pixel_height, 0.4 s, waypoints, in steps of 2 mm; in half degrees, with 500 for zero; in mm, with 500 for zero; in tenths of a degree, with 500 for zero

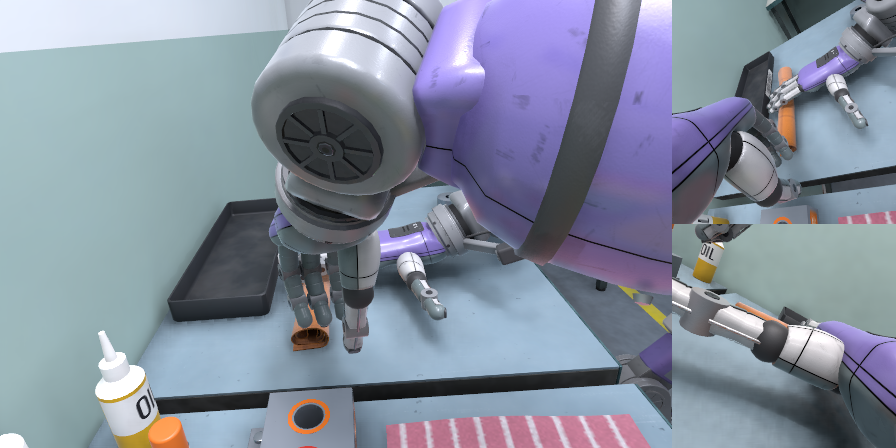R -3 328 446, -44 89 -10, -90 -44 7, 96, tips 123 3 32, 26 140 101, 4 148 107, -17 145 97. L -14 217 290, 0 100 0, 33 0 -94, 24, tips 15 -28 125, 21 -66 125, 4 -66 125, -13 -67 122. Base. Camera 1096, -4 41 91, 100 9 0

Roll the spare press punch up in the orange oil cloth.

R369299394500500499500t500500500i500499501m500501500r500499501 L342320439500500500499t500500500i500500500m500500500r500501500 B500500500
